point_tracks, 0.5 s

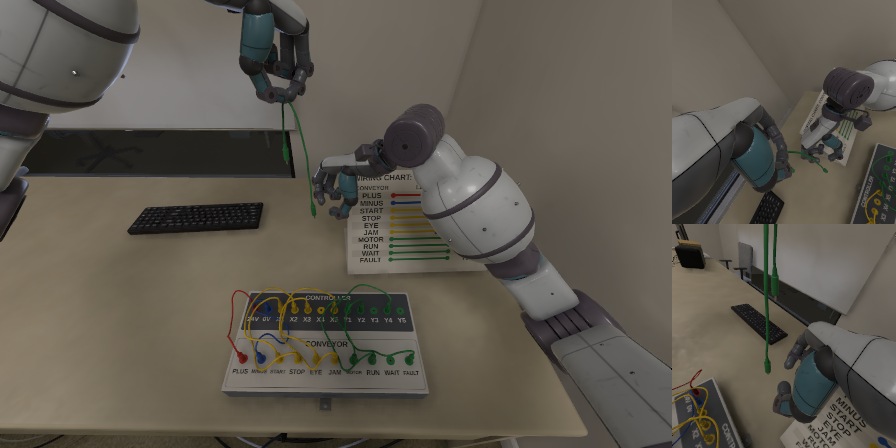R -20 -34 573, -31 80 52, -56 -59 58, 12, tips 24 35 134, 26 82 136, 9 54 93. L -81 -197 396, 0 71 70, -58 57 -58, 0, tips 24 -49 134, 28 -65 136, 9 -56 78. Base. Head 0 45. Camera 628, 0 -71 -71
0: (342.9, 160.5, 0.511)
1: (330.0, 212.5, 0.564)
2: (322.6, 204.7, 0.583)
3: (0.024, 0.035, 0.134)
4: (0.026, 0.082, 0.136)
5: (0.009, 0.054, 0.093)
10: (270.4, -0.5, 0.312)
11: (280.0, 102.1, 0.390)
12: (288.6, 98.5, 0.402)
13: (0.024, -0.049, 0.134)
14: (0.028, -0.065, 0.136)
15: (0.009, -0.056, 0.078)
base: (0.000, 0.000, 0.000)
head: (-0.001, 0.787)

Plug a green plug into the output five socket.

0: (342.8, 160.5, 0.512)
1: (330.0, 212.5, 0.564)
2: (322.5, 204.7, 0.583)
3: (0.024, 0.035, 0.133)
5: (0.009, 0.054, 0.092)
10: (270.4, -0.3, 0.312)
11: (279.9, 102.1, 0.391)
12: (288.6, 98.6, 0.402)
13: (0.025, -0.054, 0.131)
14: (0.029, -0.061, 0.133)
base: (-0.012, 0.003, 0.000)
